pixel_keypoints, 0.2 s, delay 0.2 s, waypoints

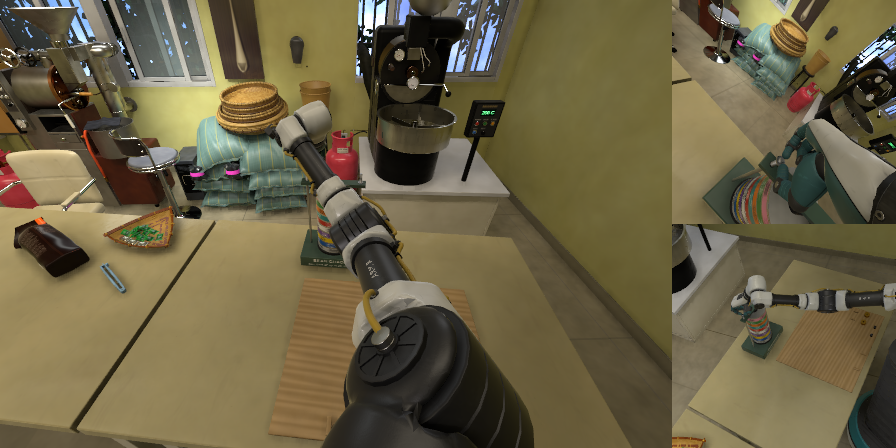R -82 -150 861, 0 78 63, -16 -62 77, 3, tips 17 34 106, 18 57 108, 7 45 62, -10 43 56, -22 42 51. Base. Head -62 38. Camera 748, 0 -78 -63

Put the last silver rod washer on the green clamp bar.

R469373509472431513472428505t500503498i501495497m500499501r500500500l501499501 B500500500 E501500
